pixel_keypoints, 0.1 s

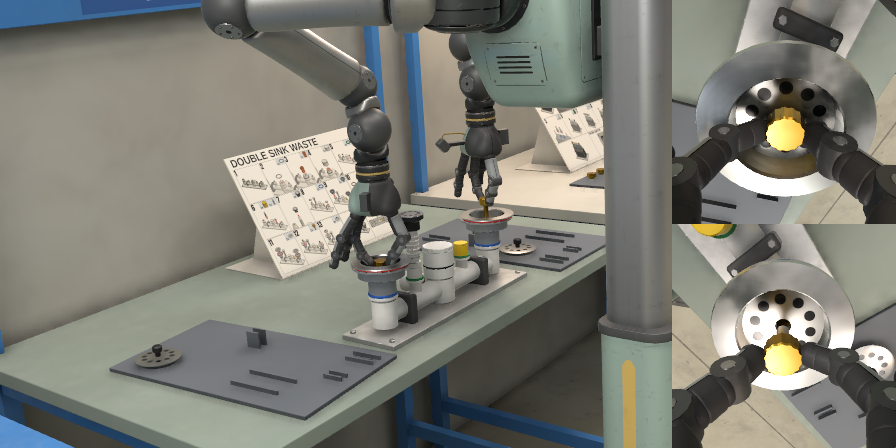R 304 -57 1946, 9 96 25, -32 -21 92, 19, tips 0 -20 144, 23 79 145, 0 17 146, -23 80 145. L 78 63 1701, 9 97 25, 91 2 -41, 19, tips 0 20 145, 23 -78 145, 0 -17 146, -23 -79 145. Base. Camera 641, -9 -96 -25

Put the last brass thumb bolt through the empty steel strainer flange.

R644370500649458504643455497t500515494i500500500m500478491r500500500 L536453501547550503535549499t500485494i500500499m500520491r500500500 B500500500
